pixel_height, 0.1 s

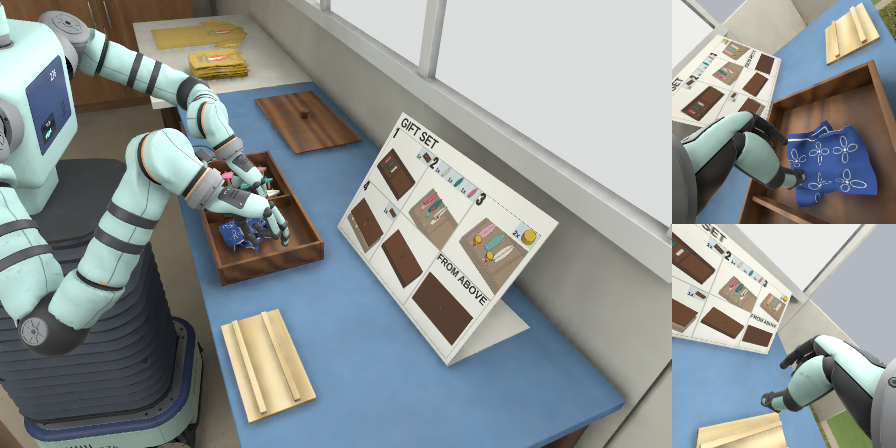R -99 474 557, 28 96 3, 92 -26 -28, 26, tips 12 13 105, 13 66 105, 5 37 62. L -175 597 823, 1 100 0, -90 1 44, 26, tips 12 -13 104, 13 -65 105, 6 -37 62. Base. Camera 677, 1 62 79, 100 -2 0

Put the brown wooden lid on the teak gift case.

R268240203500500500499t500500500i500500500m500500500 L253211061500502501499t500500500i500500500m500500500 B500500500
